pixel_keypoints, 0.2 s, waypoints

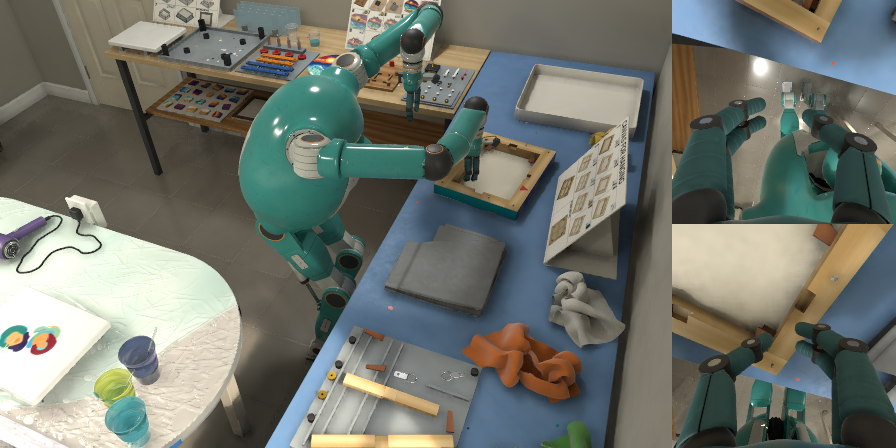R 421 -161 1839, 6 74 67, -1 67 -74, 24, tips 0 -21 145, 12 20 147, -12 20 146. L 239 -355 1829, 7 74 67, -24 67 -71, 40, tips 0 29 146, 12 -28 147, -12 -28 147. Base. Camera 2027, -7 -74 -67

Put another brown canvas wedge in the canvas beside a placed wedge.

R632388476627427480630443475t500500500i500500500m500500500 L575280500573340498575323502t500500500i500500500m500500500 B500500500
